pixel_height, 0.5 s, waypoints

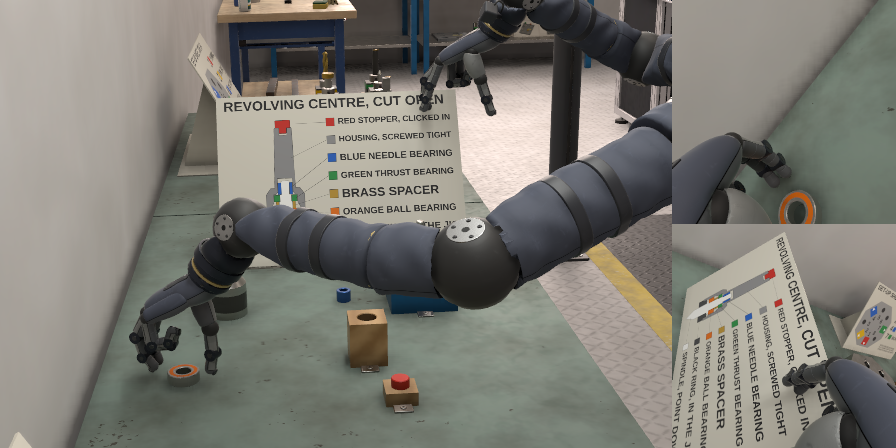R 196 358 1740, 0 100 0, -87 0 49, 96, tips 15 -12 123, 24 105 124, 6 106 125, -10 40 66, -22 39 60. L -216 582 1239, 0 100 0, 96 0 -29, 63, tips 15 -7 125, 23 -85 126, 6 -84 126, -10 -40 66, -21 -39 59. Base. Camera 609, -1 31 95, 100 3 0

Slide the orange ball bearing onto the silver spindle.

R457105252t500500500i500500500m500500500r500500500l500500501 L182369016500500500486t499496500i500509500m500511500r500500500l500500500 B500500500
